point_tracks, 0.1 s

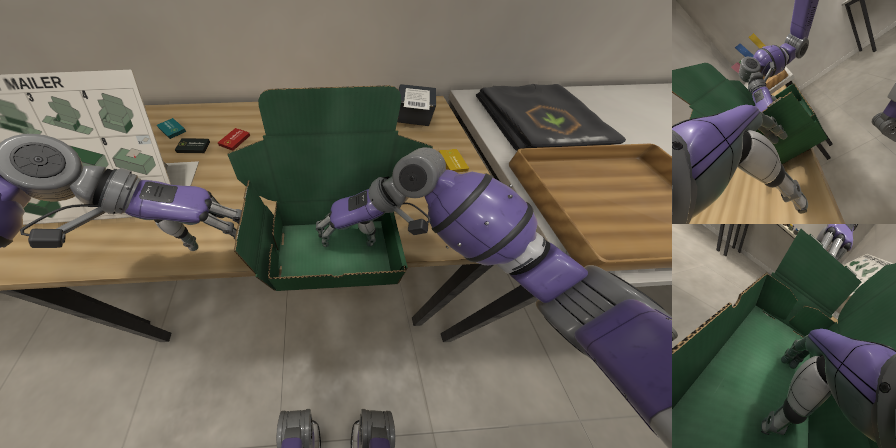R 26 36 543, -1 57 82, -100 -5 3, 81, tips 15 -2 125, 23 94 126, 6 94 124, -10 40 65. L -215 27 444, 21 54 81, -97 23 10, 84, tips 15 4 125, 24 -95 126, 6 -96 125, -10 -40 66. Base. Head 0 55. Camera 1262, 0 -57 -82
0: (349.6, 205.3, 0.444)
1: (369.6, 240.6, 0.541)
2: (323.9, 238.3, 0.544)
3: (0.015, -0.002, 0.125)
4: (0.023, 0.094, 0.126)
5: (0.006, 0.094, 0.124)
6: (-0.010, 0.040, 0.065)
10: (164.2, 196.1, 0.346)
11: (189.8, 244.2, 0.449)
12: (242.7, 231.6, 0.438)
13: (0.015, 0.004, 0.125)
14: (0.024, -0.095, 0.126)
15: (0.006, -0.096, 0.125)
16: (-0.010, -0.040, 0.066)
base: (0.000, 0.000, 0.000)
head: (0.000, 0.959)

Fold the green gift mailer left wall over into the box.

0: (349.8, 207.4, 0.449)
1: (369.7, 242.2, 0.545)
2: (324.9, 240.2, 0.549)
3: (0.015, 0.000, 0.125)
5: (0.006, 0.095, 0.125)
10: (174.3, 190.1, 0.356)
11: (210.4, 237.1, 0.461)
12: (252.1, 223.9, 0.439)
13: (0.015, -0.003, 0.124)
14: (0.024, -0.087, 0.125)
15: (0.006, -0.091, 0.125)
head: (0.003, 0.957)
